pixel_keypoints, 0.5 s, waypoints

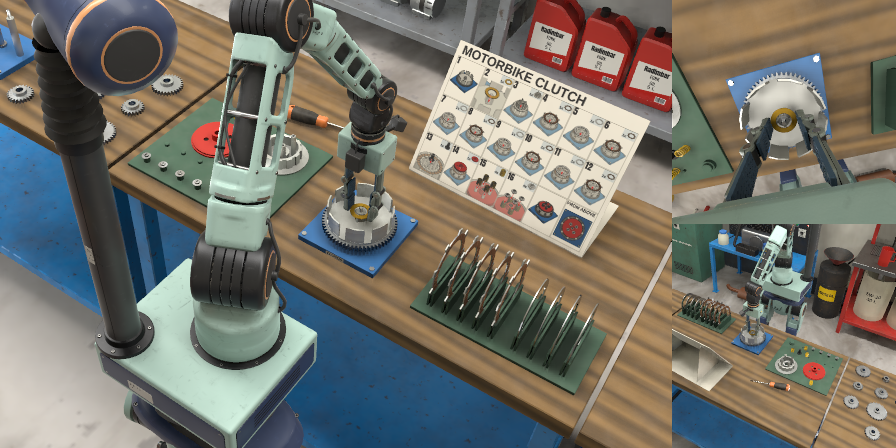R 50 -38 1636, -5 70 72, 84 42 -35, 43. Base. Camera 2113, 5 -69 -72

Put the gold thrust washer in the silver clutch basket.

R527411506513469504534485507 B500500500
